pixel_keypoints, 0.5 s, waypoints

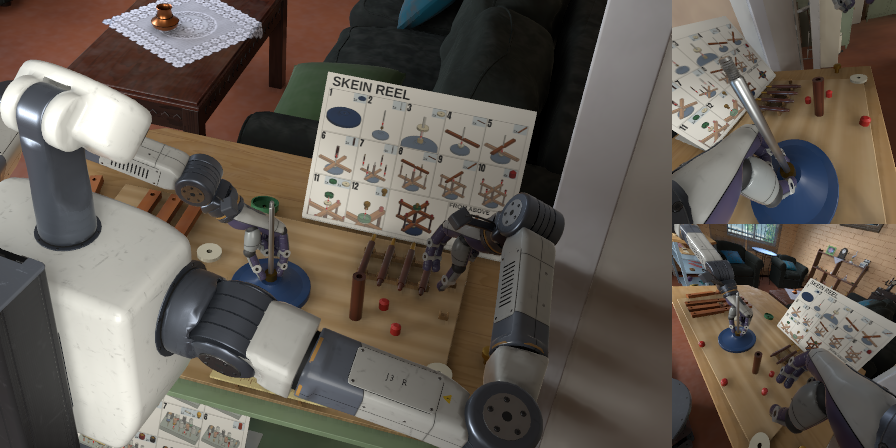R 164 80 1483, -38 76 52, -25 -63 73, 30, tips 14 24 125, 24 69 126, 7 69 125, -10 40 66, -22 39 59. L -120 87 1696, 9 94 34, -91 22 -36, 8, tips 15 -30 124, 16 -63 126, 6 -44 65, -9 -41 58, -21 -41 52. Base. Camera 1928, 6 -77 -64

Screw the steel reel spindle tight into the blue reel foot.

R634487500605589498594555501t500500500i500501500r500500500l501500500 L442477503429567504439569497t502487496i503518494m500499498r499499499l500499498 B500500500
